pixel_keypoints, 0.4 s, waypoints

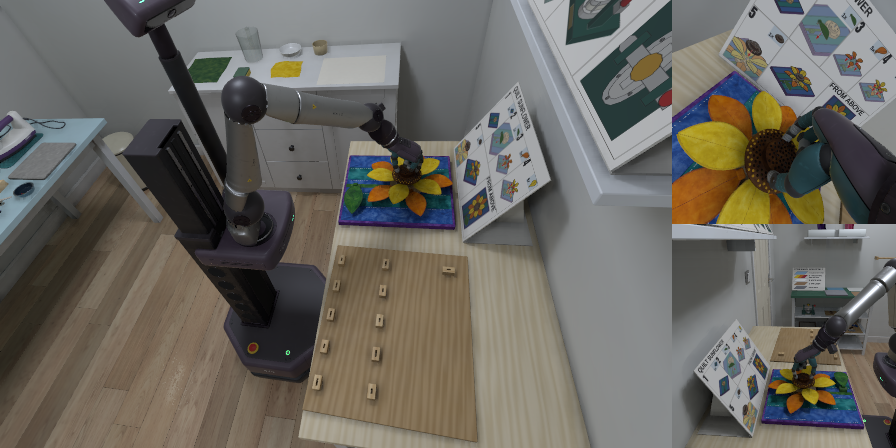R 225 -175 1108, 10 61 79, 99 1 -13, 28, tips 15 18 124, 15 77 125, 7 45 63, -10 42 56, -22 42 51. Base. Camera 883, -11 -62 -78

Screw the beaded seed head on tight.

R572371500567413504573421493t501514498i501484497m500500500r500500500l500500500 B500500500
